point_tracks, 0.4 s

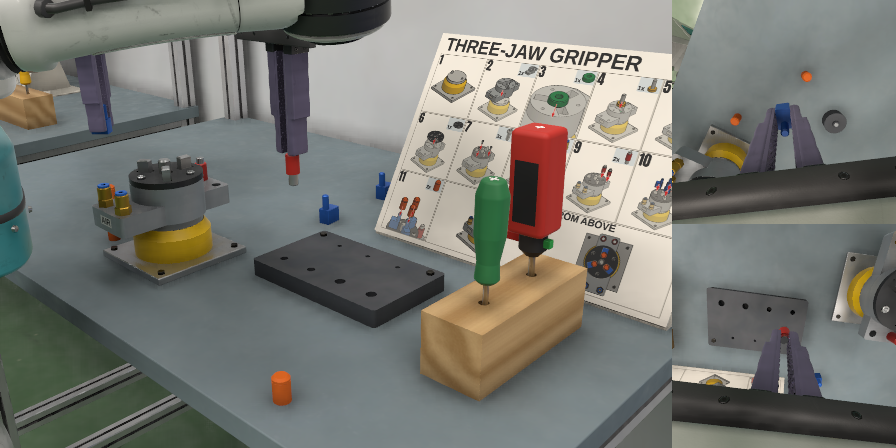R -53 -97 897, 3 93 36, -69 -24 68, 10. L -356 -155 1143, 4 92 38, 10 -38 92, 17. Base. Camera 414, -3 -93 -37
0: (285.7, 38.6, 0.854)
1: (299.0, 143.8, 0.887)
2: (282.7, 139.6, 0.907)
10: (86.7, 39.9, 1.097)
11: (104.5, 117.2, 1.160)
12: (94.9, 123.6, 1.126)
base: (0.000, 0.000, 0.000)

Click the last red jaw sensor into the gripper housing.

0: (249.3, 25.4, 0.893)
1: (261.0, 125.9, 0.930)
2: (250.9, 123.3, 0.944)
10: (86.6, 39.8, 1.098)
11: (102.3, 118.6, 1.152)
12: (97.1, 122.0, 1.134)
